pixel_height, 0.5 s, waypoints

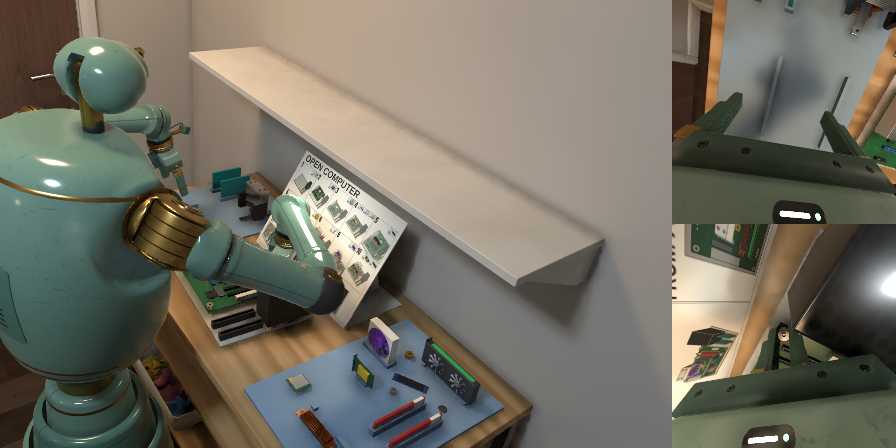R -27 922 1179, 0 100 0, -27 0 -96, 14. L -373 841 1487, 20 97 16, 63 0 -78, 110. Base. Camera 964, 6 53 85, 99 -11 0

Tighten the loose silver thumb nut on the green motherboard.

R284280043500500500515 L173182123 B500500500
